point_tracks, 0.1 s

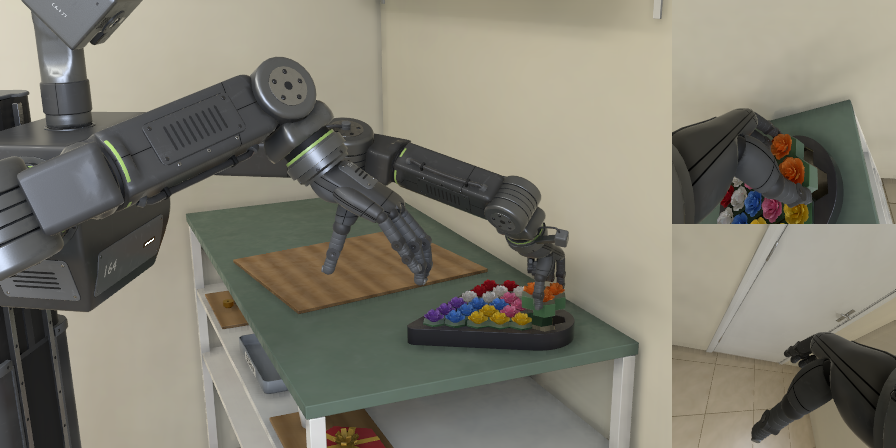R 41 45 886, 4 96 28, 97 3 -24, 81, tips 13 -10 103, 18 89 104, 3 89 105, -11 90 102, -24 88 86. L 354 118 1412, 7 97 25, -63 24 -74, 45, tips 13 0 105, 13 -78 107, 6 -37 52, -8 -36 47, -18 -35 43. Base. Camera 603, -4 -96 -28
0: (371.3, 153.3, 0.853)
1: (327.3, 264.3, 0.899)
2: (422.1, 268.8, 0.874)
3: (0.013, -0.010, 0.103)
4: (0.018, 0.089, 0.104)
5: (0.003, 0.089, 0.105)
6: (-0.011, 0.090, 0.102)
7: (-0.024, 0.088, 0.086)
10: (547.8, 224.6, 1.382)
11: (539.8, 300.5, 1.388)
12: (557.2, 288.6, 1.436)
13: (0.013, 0.000, 0.105)
14: (0.013, -0.078, 0.107)
15: (0.006, -0.037, 0.052)
16: (-0.008, -0.036, 0.047)
17: (-0.018, -0.035, 0.043)
base: (0.000, 0.000, 0.000)

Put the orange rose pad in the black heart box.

0: (371.3, 153.5, 0.852)
1: (327.4, 264.5, 0.898)
2: (422.3, 269.0, 0.874)
10: (548.2, 228.1, 1.384)
11: (541.7, 302.6, 1.394)
12: (555.3, 293.5, 1.432)
13: (0.014, -0.021, 0.105)
14: (0.014, -0.064, 0.108)
15: (0.006, -0.038, 0.052)
16: (-0.009, -0.036, 0.047)
